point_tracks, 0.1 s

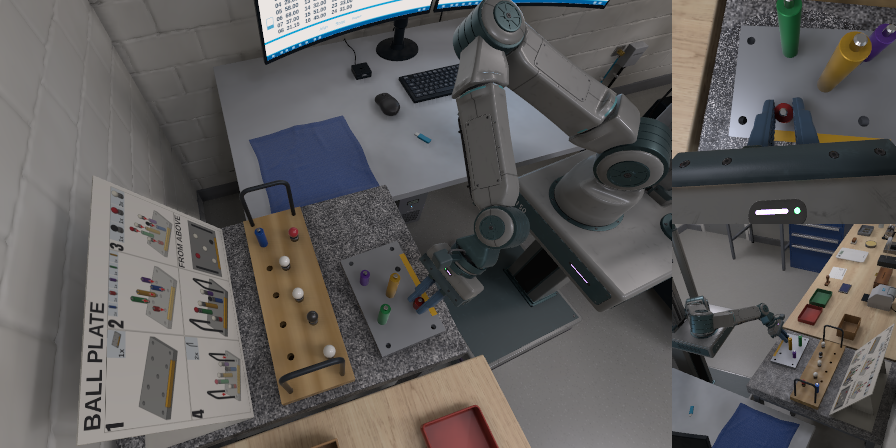R 167 158 721, -50 68 54, -50 -73 47, 18. Camera 1643, -2 -53 -85
0: (458.6, 264.5, 0.656)
1: (423.7, 309.5, 0.712)
2: (412.2, 293.7, 0.730)

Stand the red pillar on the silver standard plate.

0: (457.6, 265.9, 0.662)
1: (420.3, 306.7, 0.721)
2: (414.3, 298.5, 0.731)
